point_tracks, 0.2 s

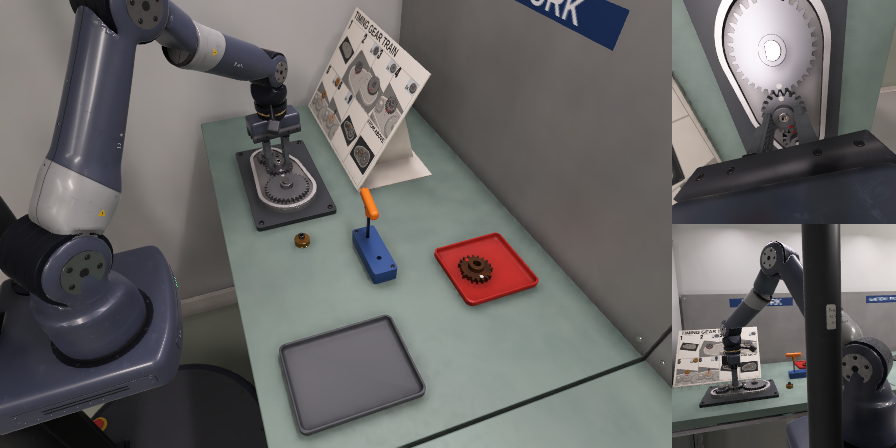R -137 -152 1041, 1 72 69, -90 32 -31, 29. Base. Camera 664, -2 -72 -69
0: (271.2, 113.1, 0.958)
1: (286.8, 155.8, 1.049)
2: (267.1, 161.5, 1.033)
base: (0.000, 0.000, 0.000)

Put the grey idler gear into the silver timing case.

0: (271.0, 113.7, 0.960)
1: (280.9, 157.9, 1.046)
2: (272.9, 160.2, 1.039)
